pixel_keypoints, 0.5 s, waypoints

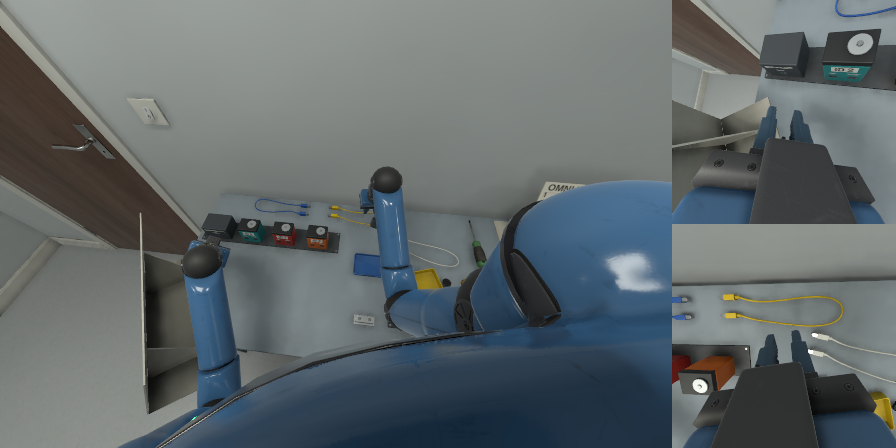R 118 -52 825, -4 25 97, 100 -3 5, 23. L -374 76 730, -37 -3 93, 88 31 36, 23. Base. Head -22 56. Camera 1580, 0 -55 -83

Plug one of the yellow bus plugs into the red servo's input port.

R521452540511475531521466538 L386527439411532450396533467 B500500500
